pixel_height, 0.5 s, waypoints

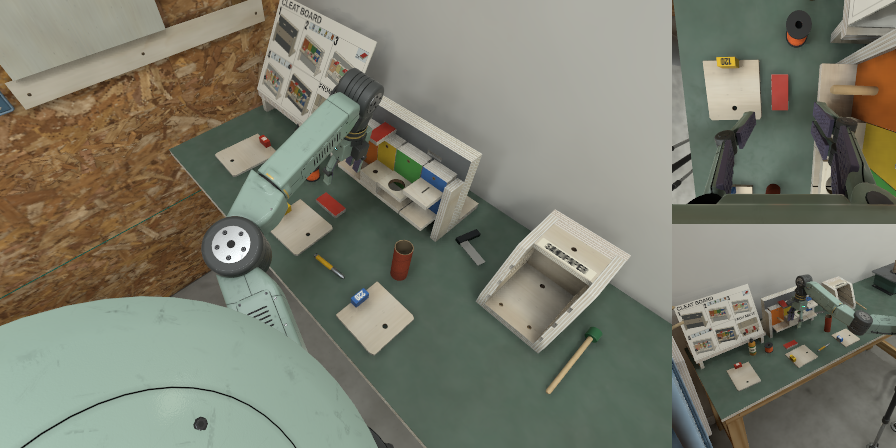R -6 627 654, -16 97 18, 75 0 66, 72. Base. Camera 784, -2 79 62, 100 3 0

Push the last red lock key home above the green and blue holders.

R337202025500499500500 B500500500
